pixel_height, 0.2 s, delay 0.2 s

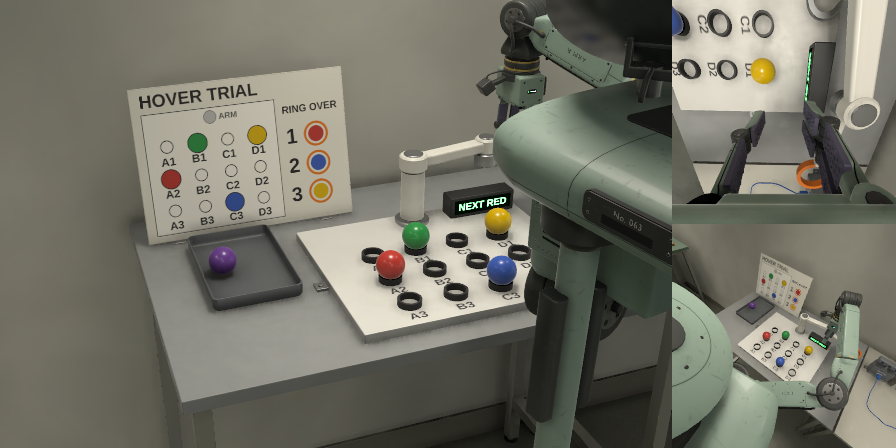R 329 611 1542, 0 100 -1, -34 1 94, 48. Base. Camera 789, -1 45 89, 100 2 0

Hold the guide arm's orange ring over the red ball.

R533117206500500499500 B500500500
